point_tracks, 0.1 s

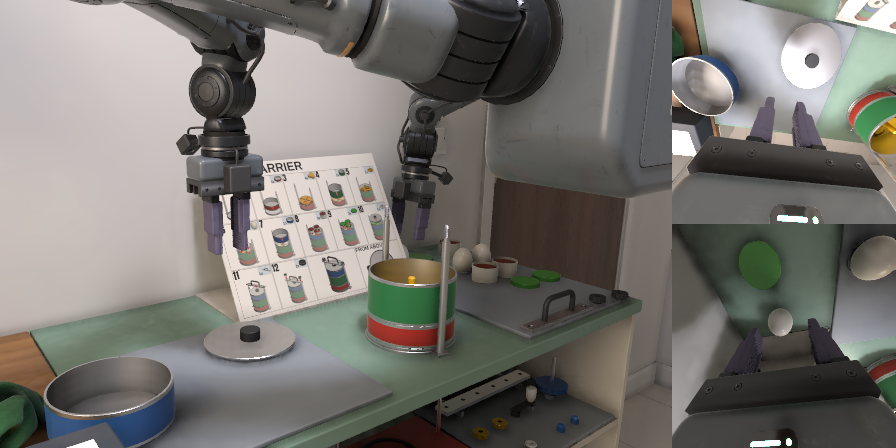R 165 17 1375, -12 98 14, 61 18 -77, 65. L -153 26 840, -1 97 23, 80 -13 58, 28. Base. Camera 414, 1 -97 -23
0: (413.7, 179.0, 1.359)
1: (393.9, 227.1, 1.408)
2: (419.6, 234.1, 1.342)
10: (224.0, 156.6, 0.812)
11: (241.9, 239.0, 0.854)
12: (211.1, 243.9, 0.826)
base: (0.000, 0.000, 0.000)

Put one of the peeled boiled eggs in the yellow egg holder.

0: (412.6, 179.7, 1.361)
1: (393.3, 227.7, 1.409)
2: (418.0, 234.6, 1.346)
10: (224.1, 156.7, 0.812)
11: (242.0, 239.1, 0.854)
12: (211.3, 244.1, 0.826)
